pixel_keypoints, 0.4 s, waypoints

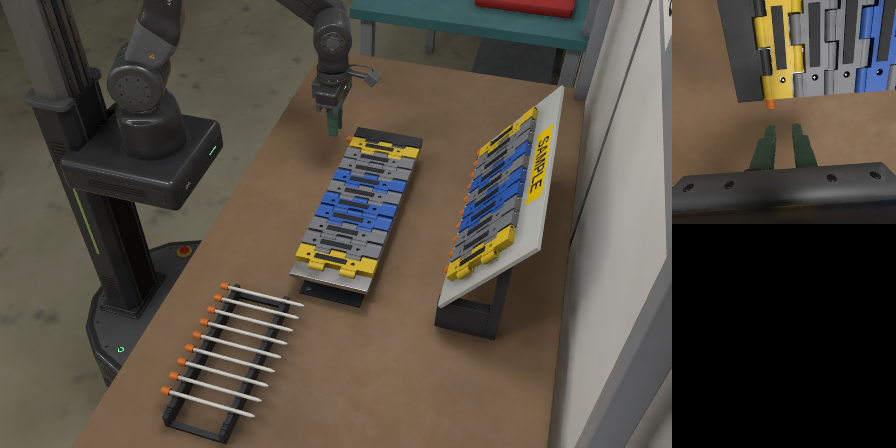R -2 -213 1497, 2 71 70, -30 67 -67, 19. Base. Camera 1009, -1 -71 -70

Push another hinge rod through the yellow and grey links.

R464335434470397438464415437 B500500500
